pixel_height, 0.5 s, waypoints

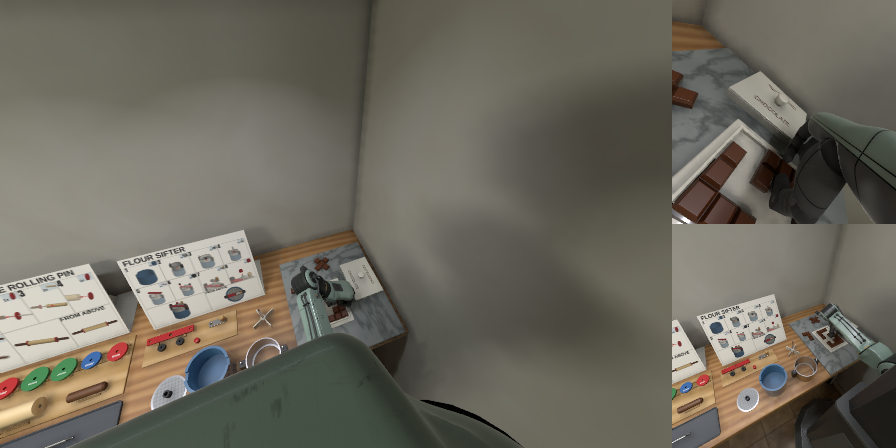R 17 886 383, 3 99 -10, 94 1 33, 10, tips 22 35 130, 24 74 130, 8 54 76, -13 51 68. Base. Head 67 47. Camera 916, 0 74 68, 100 0 0

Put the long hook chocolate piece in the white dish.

R339300039500500500510t500493499i499510500m500499504r500499503 B500500500 E500500
